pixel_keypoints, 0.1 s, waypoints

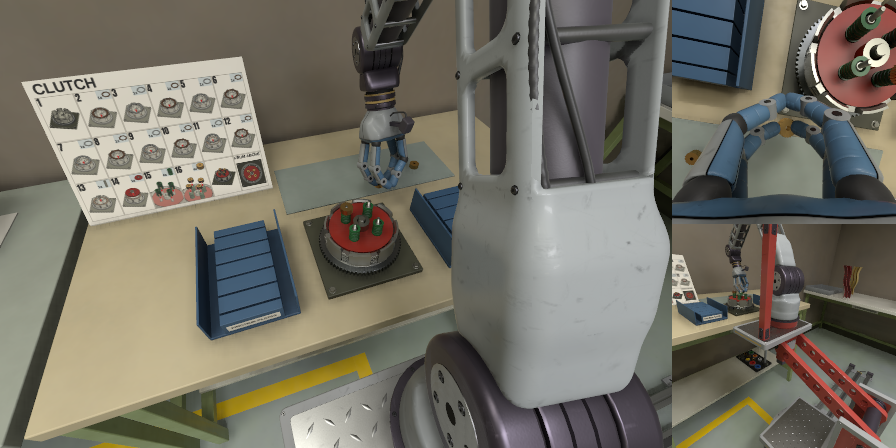R 110 -98 646, 15 88 46, -87 33 -36, 0, tips 18 -3 146, 18 7 146, -18 16 146, -18 -13 144. Base. Head -19 49. Camera 1374, 0 -65 -76

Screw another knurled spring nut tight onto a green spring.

R524343348552422380549433363t500515492i500478488m500481490r500517492 B500500500 E498500
